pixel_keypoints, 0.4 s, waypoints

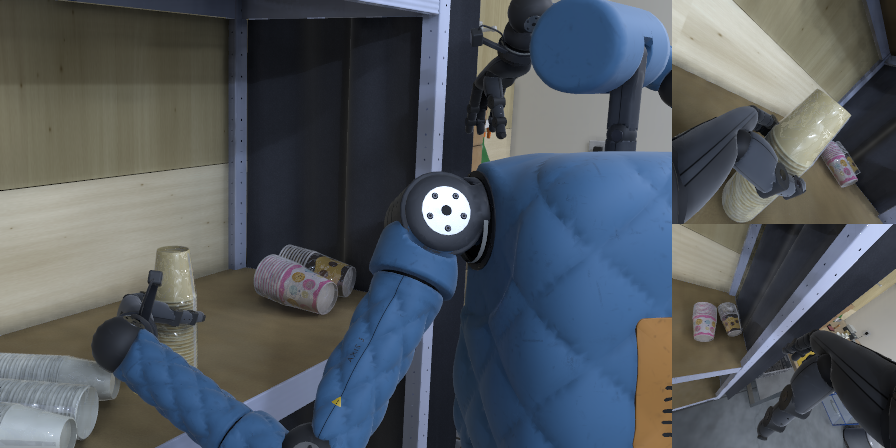R 269 -168 1369, -3 98 19, -20 -20 96, 96, tips 17 -13 122, 29 106 123, 6 107 125, -18 107 121. L -248 138 1206, 56 9 82, 81 17 -56, 60, tips 19 -6 124, 27 -82 125, 6 -84 125, -16 -84 121. Camera 481, 3 -98 -19

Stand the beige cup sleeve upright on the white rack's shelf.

R654254500663361500637353500 L281632500361642498322623502t499505500i501494500m500494500r500495500
